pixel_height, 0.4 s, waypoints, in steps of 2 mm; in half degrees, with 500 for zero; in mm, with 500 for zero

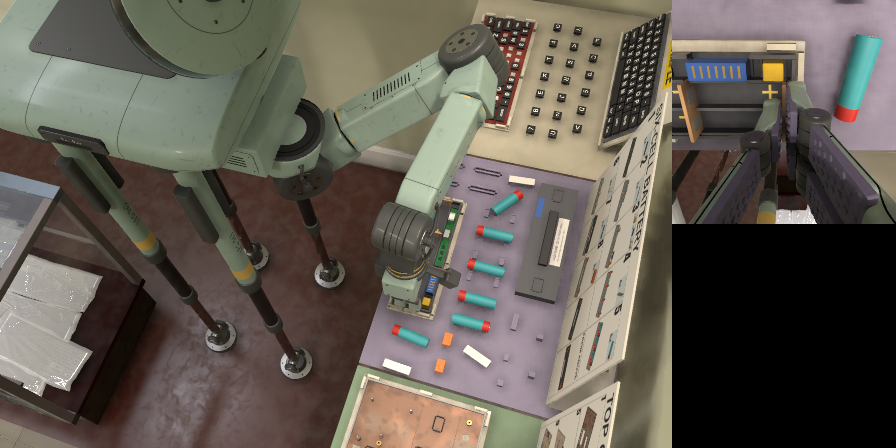R -15 1132 462, 0 100 0, -33 0 -95, 2. Camera 1991, -11 87 47, 99 12 0

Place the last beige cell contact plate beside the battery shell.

R408297429500500500515
